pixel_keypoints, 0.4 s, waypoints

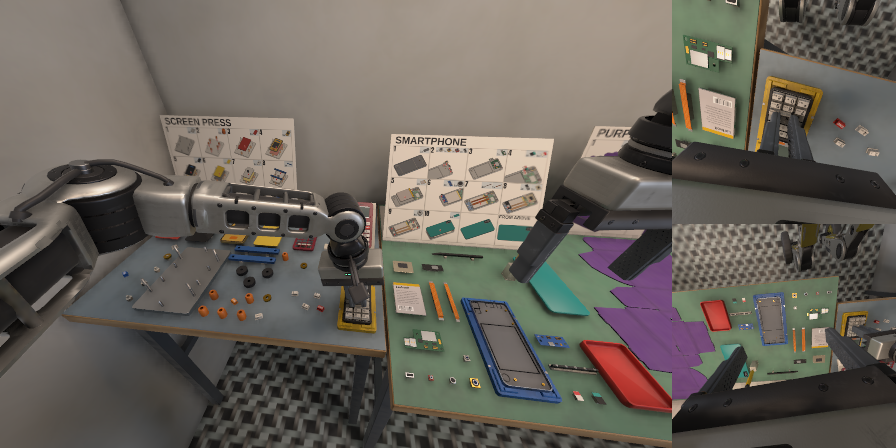R 269 50 252, 0 80 60, -100 2 -3, 110. L 45 156 462, 17 80 58, -98 7 19, 12. Base. Camera 441, 0 -80 -60

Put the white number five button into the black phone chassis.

R832413499 L512550507513610504525610507 B500500500
